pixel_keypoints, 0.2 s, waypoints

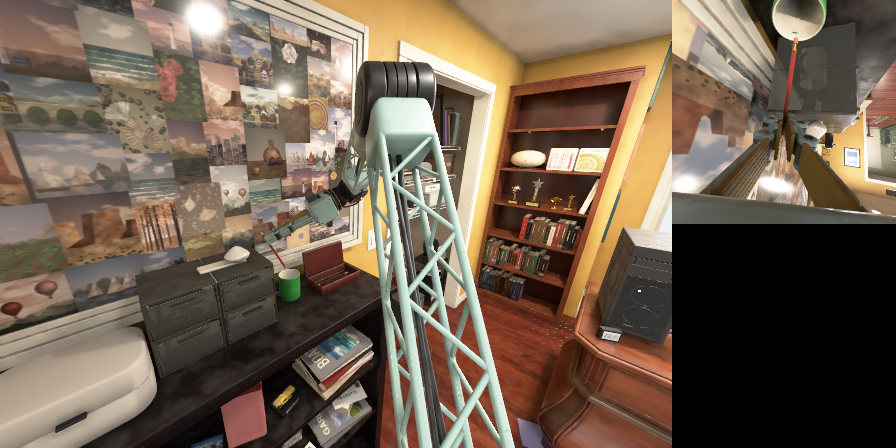R -223 46 843, -84 52 -14, 32 28 -90, 6. Camera 545, 0 -95 -30

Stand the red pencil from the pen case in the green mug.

R466499507436523502436526513
